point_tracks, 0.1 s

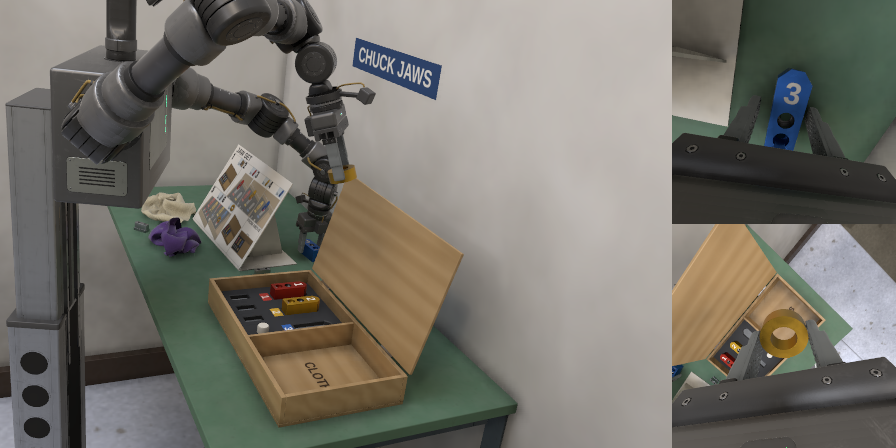R 10 -104 1329, 22 93 29, -17 33 -93, 53. L -82 74 2181, -21 85 48, 85 -9 52, 56. Base. Camera 880, 12 -93 -35
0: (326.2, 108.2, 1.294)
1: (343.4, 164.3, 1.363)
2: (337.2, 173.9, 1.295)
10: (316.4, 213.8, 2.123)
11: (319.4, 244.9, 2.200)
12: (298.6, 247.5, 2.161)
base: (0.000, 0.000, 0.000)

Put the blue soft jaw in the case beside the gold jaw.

0: (325.9, 107.6, 1.294)
1: (342.8, 164.3, 1.358)
2: (337.4, 172.6, 1.300)
10: (316.3, 213.7, 2.122)
11: (319.3, 244.8, 2.200)
12: (298.5, 247.5, 2.161)
